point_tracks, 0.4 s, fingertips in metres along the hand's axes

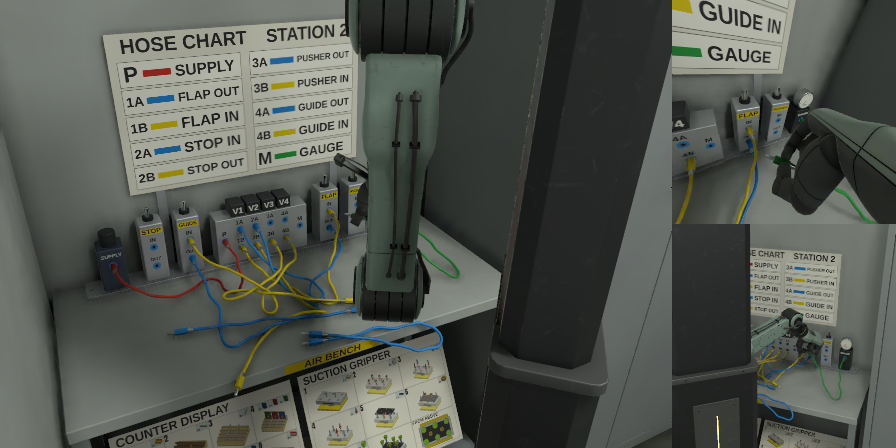R 53 -8 1359, -37 75 55, 38 -42 82, 0, tips 22 43 128, 25 67 131, 8 54 75, -14 52 67. Base. Camera 733, 0 -89 -46
0: (378.4, 178.8, 1.293)
1: (356.0, 221.3, 1.351)
2: (359.0, 217.7, 1.367)
3 thumb: (0.022, 0.043, 0.128)
4 index: (0.025, 0.067, 0.131)
5 middle: (0.008, 0.054, 0.075)
6 ring: (-0.014, 0.052, 0.067)
base: (0.000, 0.000, 0.000)

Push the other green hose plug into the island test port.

0: (351.9, 178.7, 1.281)
1: (334.9, 220.2, 1.351)
2: (340.9, 217.4, 1.364)
3 thumb: (0.026, 0.069, 0.112)
4 index: (0.030, 0.043, 0.114)
5 middle: (0.008, 0.055, 0.075)
